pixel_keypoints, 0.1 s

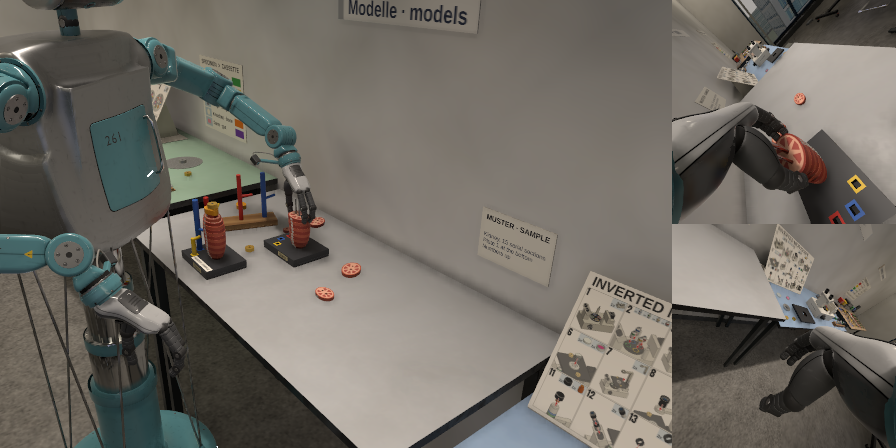R -304 229 953, 1 91 41, 97 9 -23, 65, tips 15 7 125, 21 87 126, 4 87 125. L -105 -27 1589, 1 92 40, -58 -32 75, 66, tips 15 -7 124, 21 -87 126, 4 -88 126. Base. Camera 750, 0 -91 -41

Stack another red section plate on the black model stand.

R308611500297697499340708501t500501500i500499500m500500500 L460423500453476502471492498t500503500i500497500m500497500
